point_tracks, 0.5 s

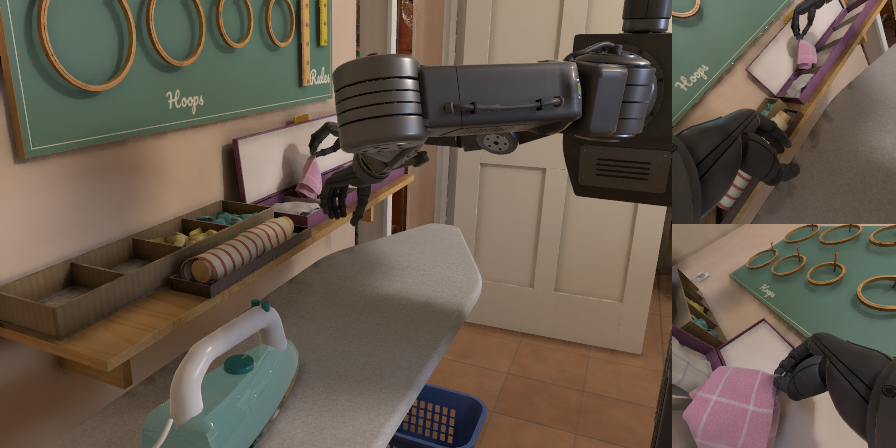R -49 -176 1440, -73 68 9, -62 -59 -51, 0, tips 13 36 103, 17 48 106, 3 46 105, -11 41 103, -23 43 92. L 21 -15 1052, -11 90 43, 63 40 -67, 22, tips 12 -22 104, 18 -56 105, 3 -57 105, -11 -57 102, -23 -59 92. Base. Camera 1366, 0 -95 -30
0: (350.6, 118.1, 1.429)
1: (317.9, 154.6, 1.445)
2: (312.7, 149.3, 1.435)
3: (0.013, 0.036, 0.103)
4: (0.017, 0.048, 0.106)
5: (0.003, 0.046, 0.105)
6: (-0.011, 0.041, 0.103)
7: (-0.023, 0.043, 0.092)
10: (355.0, 151.9, 1.000)
11: (354.3, 219.4, 1.038)
12: (339.4, 210.5, 1.065)
13: (0.012, -0.022, 0.104)
14: (0.018, -0.056, 0.105)
15: (0.003, -0.057, 0.105)
16: (-0.011, -0.057, 0.102)
17: (-0.023, -0.059, 0.092)
base: (0.000, 0.000, 0.000)

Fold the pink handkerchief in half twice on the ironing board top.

0: (352.7, 119.6, 1.432)
1: (319.8, 155.8, 1.447)
2: (314.7, 150.5, 1.437)
3: (0.015, 0.051, 0.096)
4: (0.017, 0.036, 0.100)
5: (0.004, 0.042, 0.103)
10: (355.1, 151.8, 1.000)
11: (354.4, 219.4, 1.038)
12: (339.4, 210.4, 1.066)
13: (0.013, -0.022, 0.104)
17: (-0.023, -0.058, 0.092)
